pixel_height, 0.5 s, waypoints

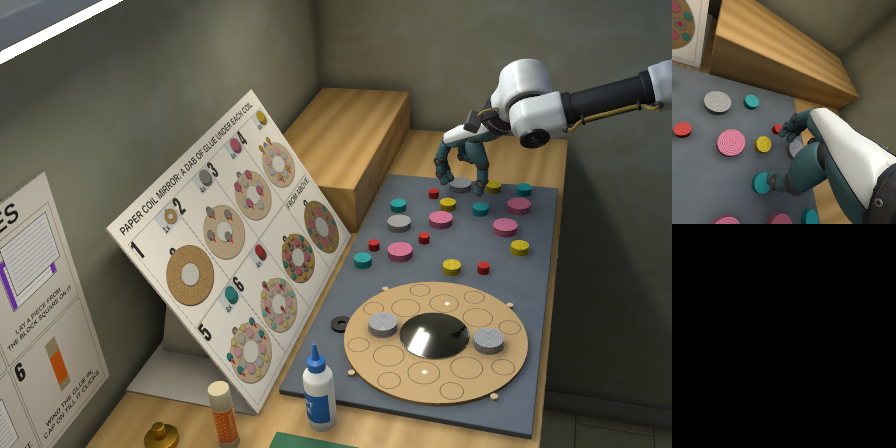R 179 626 1120, 0 100 -1, -67 0 74, 55, tips 15 12 124, 24 82 125, 6 82 125, -10 40 66, -21 39 59. Base. Camera 684, -4 53 85, 100 7 0

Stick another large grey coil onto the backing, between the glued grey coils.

R458176035502525500501t500500500i500501500m500500500r500500500l500500499 B500501500
